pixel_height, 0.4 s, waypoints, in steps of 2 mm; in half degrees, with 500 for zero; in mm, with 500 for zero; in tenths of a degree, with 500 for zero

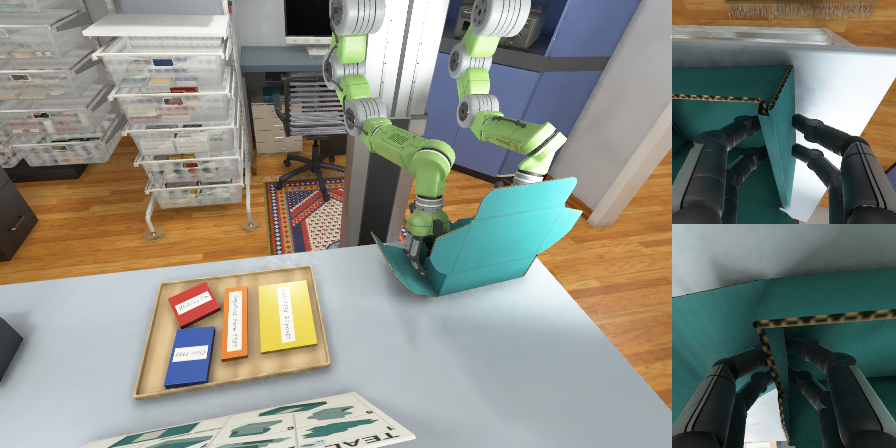R 243 598 546, 9 95 -31, 97 -1 23, 0, tips 18 -5 144, 18 7 145, -18 3 146, -18 -9 146. L 460 581 626, -13 93 -35, 96 21 18, 18, tips 19 14 143, 18 -20 144, -18 -16 145, -18 15 144. Base. Camera 1500, 3 65 76, 100 -5 0

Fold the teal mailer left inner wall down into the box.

R421268446500500501501t501518490i500471483m500471482r500531482 L501243453491500496485t499496498i500516496m500513494r500488495 B500500500
